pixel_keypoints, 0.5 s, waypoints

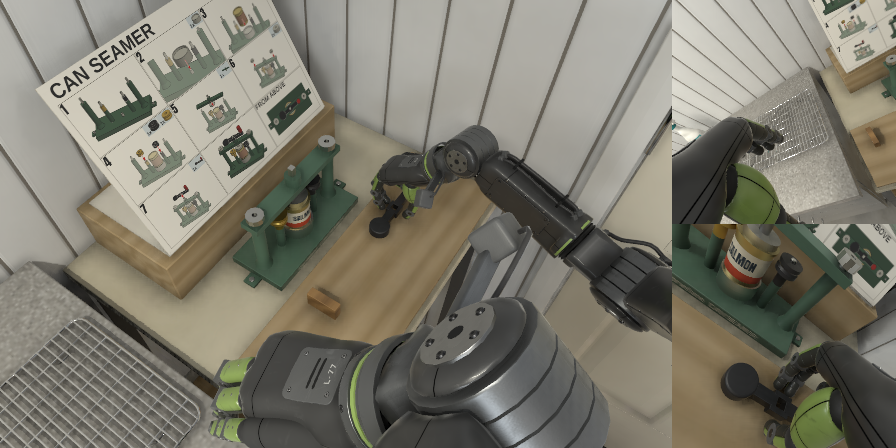R 109 -32 1014, 0 60 80, -82 -46 35, 32, tips 15 23 124, 24 70 125, 6 70 125, -10 40 66, -22 39 60. L -17 146 425, 1 60 80, 92 31 -24, 96, tips 15 12 123, 21 -106 124, 4 -106 125, -13 -107 122, -28 -104 102. Base. Camera 825, -1 -60 -80

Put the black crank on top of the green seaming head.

R565407500568481502548465498t500507501i500497500m500497500r500500500l500500500 L470682501 B500500500
